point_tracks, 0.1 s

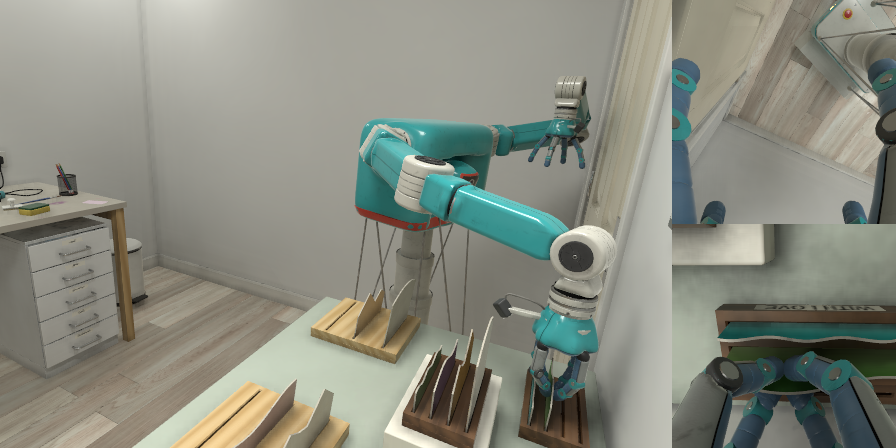R 323 245 620, -7 97 24, 95 -1 31, 5, tips 0 -9 123, 9 0 123, 0 9 123, -9 0 124. L 668 -189 1263, -6 96 27, -70 16 -70, 126, tips 0 73 123, 73 0 123, 0 -73 123, -73 0 123. Base. Camera 451, 5 -96 -28
0: (568.0, 313.5, 0.591)
1: (544.6, 388.0, 0.617)
2: (557.7, 385.8, 0.624)
3: (0.000, -0.009, 0.123)
4: (0.009, 0.000, 0.123)
5: (0.000, 0.009, 0.123)
6: (-0.009, 0.000, 0.124)
10: (562.8, 120.3, 1.230)
11: (546.4, 162.2, 1.212)
12: (562.3, 159.6, 1.314)
13: (0.000, 0.073, 0.123)
14: (0.073, 0.000, 0.123)
15: (0.000, -0.073, 0.123)
16: (-0.073, 0.000, 0.123)
base: (0.000, 0.000, 0.000)

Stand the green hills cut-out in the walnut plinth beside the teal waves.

0: (568.5, 313.5, 0.591)
1: (541.6, 388.4, 0.615)
2: (561.3, 385.2, 0.627)
3: (0.000, -0.017, 0.122)
4: (0.018, 0.000, 0.122)
5: (0.000, 0.017, 0.122)
6: (-0.018, 0.000, 0.123)
